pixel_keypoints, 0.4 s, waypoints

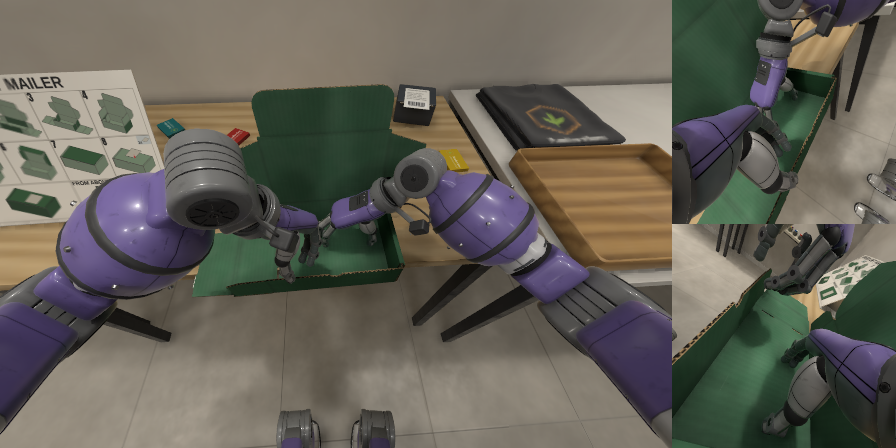R 26 36 543, -1 57 82, -100 -5 2, 82, tips 15 -2 124, 24 95 126, 6 96 125, -10 41 66. L -62 70 409, -5 81 59, -47 50 -72, 30, tips 15 -24 124, 23 -69 125, 6 -69 125, -10 -40 66. Base. Head 0 55. Camera 1261, 0 -57 -82

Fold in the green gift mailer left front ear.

R513475511535527506487524509t499500500i500500500m500506501r500500501 L431483443415580473444555472t500500500m500500500r500500499 B500500500 E501499
